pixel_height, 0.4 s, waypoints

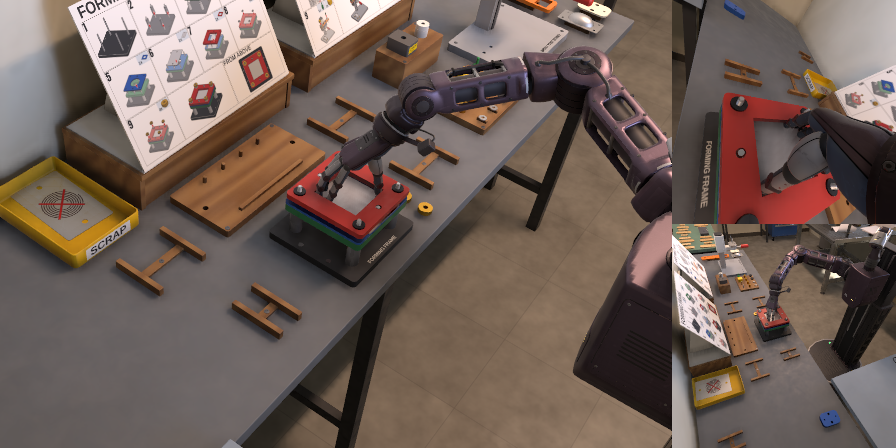R 150 976 1102, 7 100 -4, -97 5 -24, 81, tips 12 2 106, 21 92 103, 4 106 102, -8 93 101, -16 28 53. Base. Camera 1080, 8 69 72, 99 -11 0

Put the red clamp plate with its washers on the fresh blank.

R356193098500500500500t502475491i504505498m505510494r490510495l500499500 B500500500
